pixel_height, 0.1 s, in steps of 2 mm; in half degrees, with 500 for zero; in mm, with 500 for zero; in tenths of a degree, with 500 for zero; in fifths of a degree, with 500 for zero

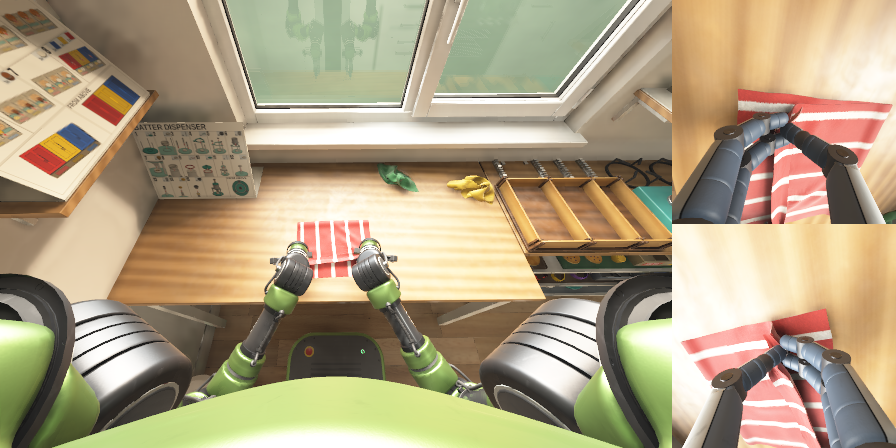R 105 735 312, 4 97 23, -14 24 -96, 0, tips 0 -6 145, 12 4 147, -12 5 147. L -115 736 301, -2 97 23, -10 -23 97, 0, tips 0 4 142, 12 -4 144, -12 2 144. Base. Head 0 58. Camera 1549, 0 85 53, 100 0 0

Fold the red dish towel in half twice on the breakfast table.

R365260404503500500500t500529481i500477487m500476486 L302263404503501500500t500478485i500518491m500516490 B500500500
